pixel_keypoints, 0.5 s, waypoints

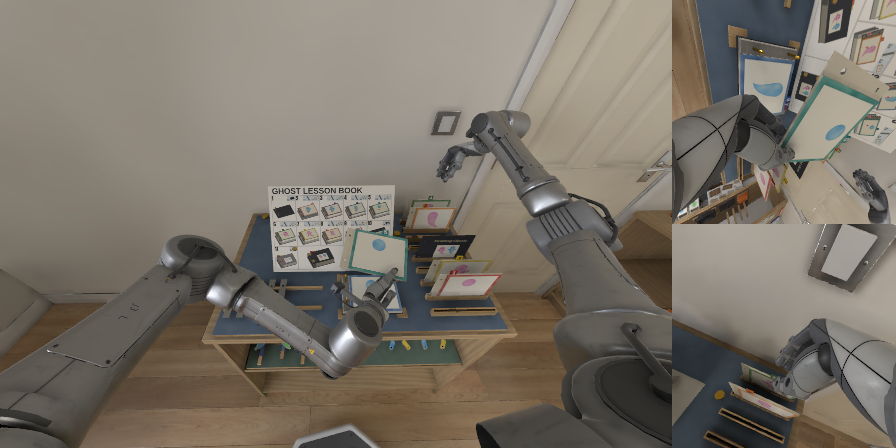R 390 -173 809, -30 78 54, -4 -58 81, 19, tips 16 33 134, 24 68 136, 7 68 135, -11 69 131. L 151 134 599, 67 -58 46, 10 -55 -83, 0, tips 17 -41 134, 25 -57 135, 6 -57 135, -11 -46 60. Base. Head -12 41. Camera 1466, 0 -75 -67

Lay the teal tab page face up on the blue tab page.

R622389542612439551607430556t500500500i500500500 L540646488559585514558590510t502483493i498512495m500506497r500500500 B500500500
